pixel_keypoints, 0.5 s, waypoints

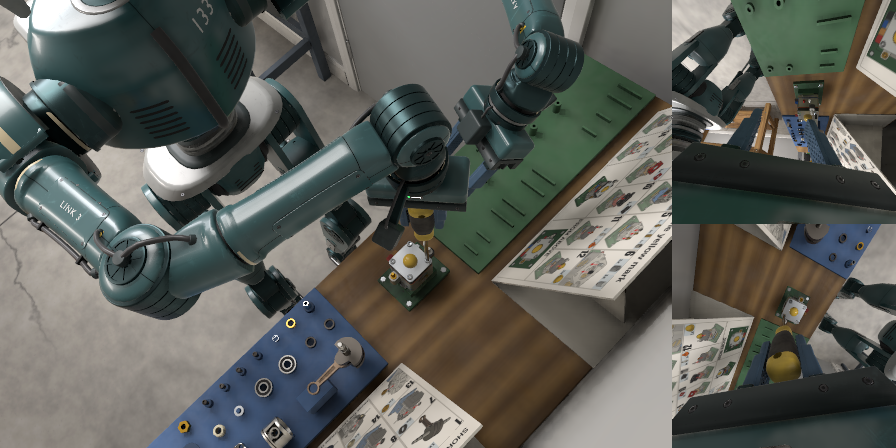R 111 -9 707, 20 40 90, -97 -8 24, 33. L 174 -77 809, -38 55 74, 34 83 -45, 60. Base. Camera 888, -20 -40 -89

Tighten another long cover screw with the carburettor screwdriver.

R580424500588500502583481497 L666335500 B500500500
